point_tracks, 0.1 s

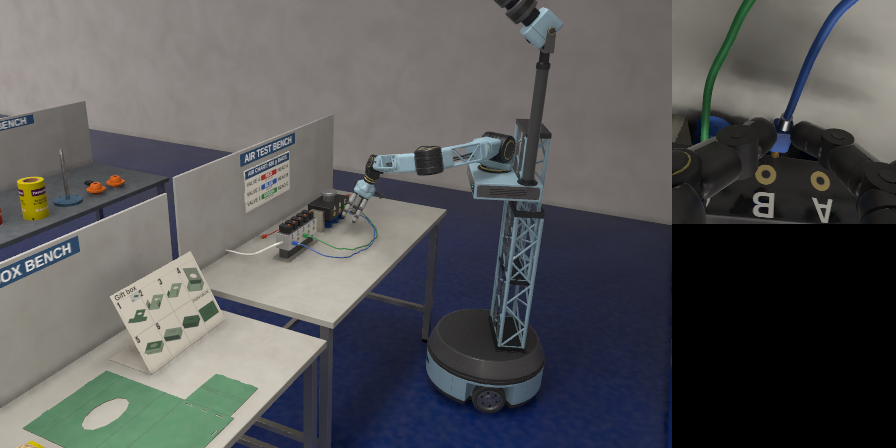R 96 -70 3255, -39 81 45, -29 35 -89, 9, tips 0 -18 175, 30 95 176, 0 15 177, -30 96 176. Base. Camera 1247, 2 -93 -37
0: (363.3, 189.7, 3.202)
1: (354.5, 208.3, 3.268)
2: (353.0, 210.2, 3.242)
3: (0.000, -0.018, 0.175)
4: (0.030, 0.095, 0.176)
5: (0.000, 0.015, 0.177)
6: (-0.030, 0.096, 0.176)
base: (0.000, 0.000, 0.000)

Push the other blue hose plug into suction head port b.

0: (363.6, 189.7, 3.201)
1: (354.4, 208.6, 3.264)
2: (353.4, 209.9, 3.246)
3: (0.000, 0.002, 0.166)
4: (0.030, 0.091, 0.178)
5: (0.000, -0.016, 0.162)
6: (-0.030, 0.093, 0.178)
